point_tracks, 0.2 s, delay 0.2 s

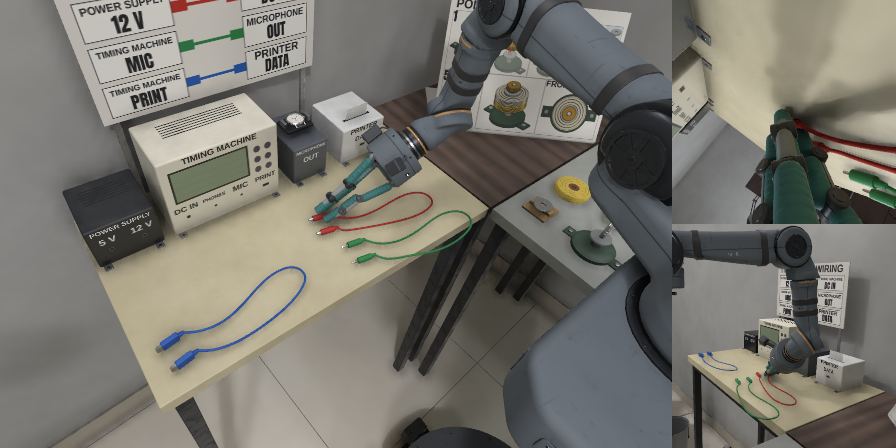R -22 -26 842, -79 60 16, 46 39 80, 15. Camera 633, 7 -66 -75
0: (372.8, 172.3, 0.823)
1: (319.7, 206.0, 0.828)
2: (328.1, 213.3, 0.856)

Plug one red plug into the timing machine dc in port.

0: (372.8, 168.9, 0.812)
1: (319.2, 202.9, 0.820)
2: (326.6, 209.5, 0.844)
